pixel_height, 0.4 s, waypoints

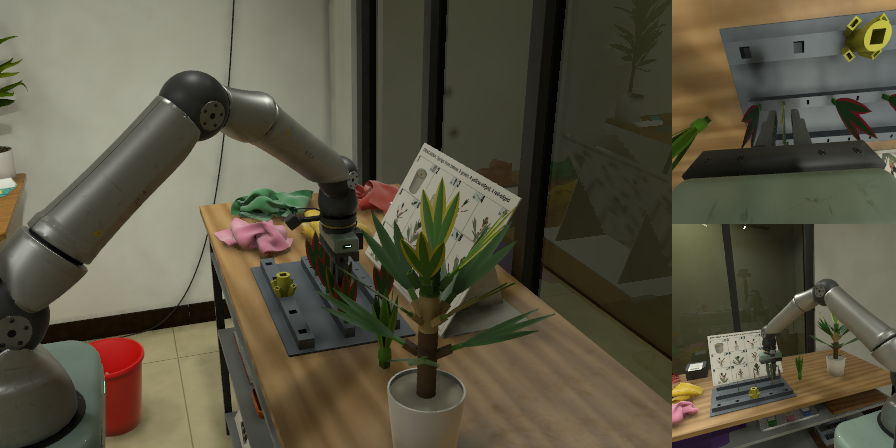R -5 618 1244, 0 100 0, -28 0 96, 20. Base. Camera 703, -1 37 93, 100 2 0

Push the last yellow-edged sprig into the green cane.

R338285084501501500480 B500499500
